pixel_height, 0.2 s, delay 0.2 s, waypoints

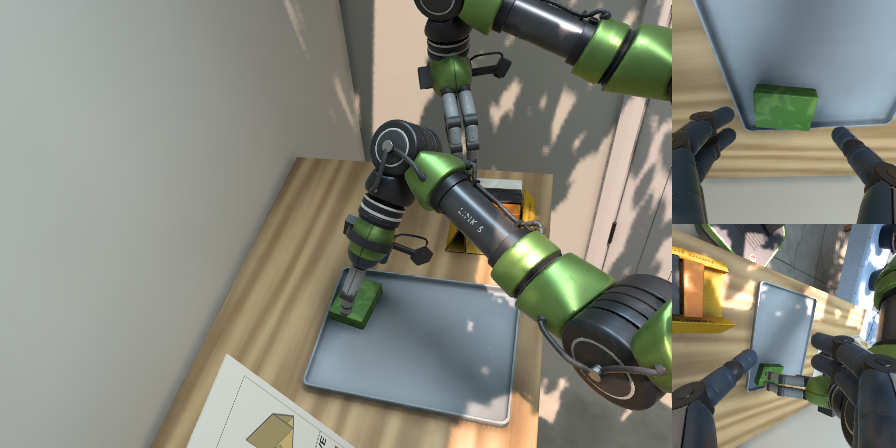R 96 552 656, 2 77 -64, 3 -64 -77, 51, tips 0 -35 145, 12 34 146, -12 34 146. L -71 689 549, -24 96 13, -46 0 -89, 94, tips 0 56 146, 12 -55 146, -12 -55 147. Base. Camera 774, -12 71 69, 99 16 0

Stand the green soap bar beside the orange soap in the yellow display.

R458154221500500500499t500500500i500500500m500500500 L359288055501499499501t500501500i500500500m500499499 B500500500
